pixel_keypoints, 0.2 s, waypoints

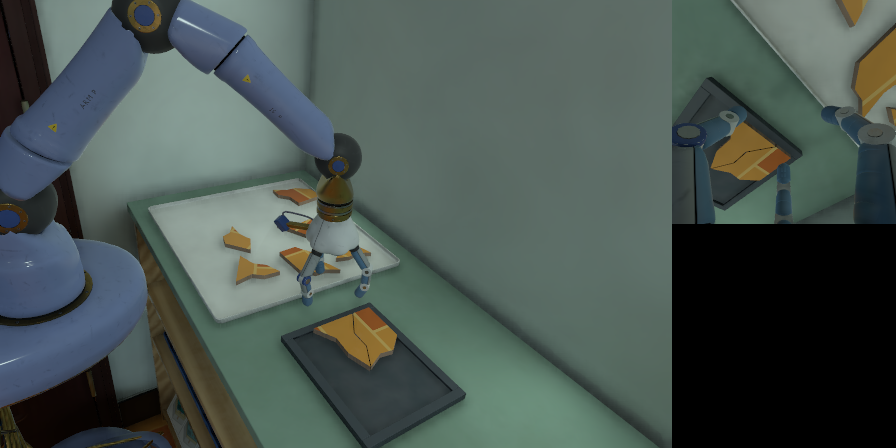R -13 110 912, -6 86 51, 66 -35 67, 94, tips 0 -55 147, 47 28 147, -48 27 147. Base. Camera 616, 8 -86 -50

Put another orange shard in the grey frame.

R482467579452559587505538561t500500500i501500500m499500500 B500500500
